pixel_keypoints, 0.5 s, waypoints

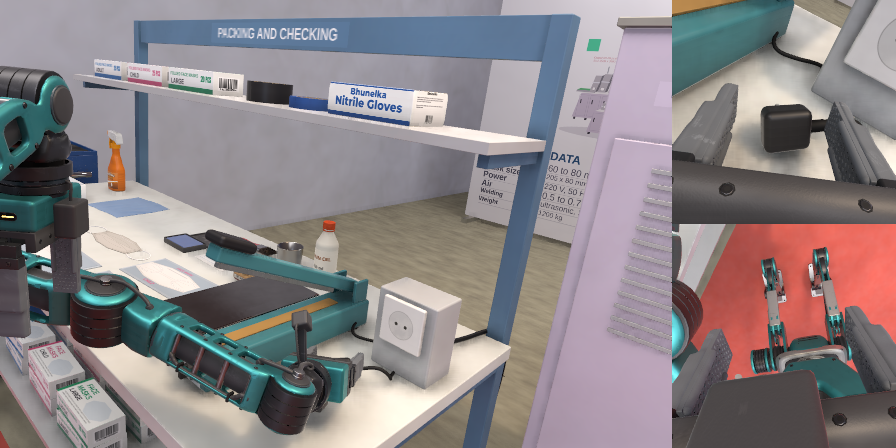R -314 82 525, -10 96 27, 3 28 -96, 94. L -1 224 811, 28 1 96, 96 7 -28, 70. Camera 482, 10 -96 -27

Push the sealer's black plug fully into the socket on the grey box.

R200451500 L478727522527702519477691518
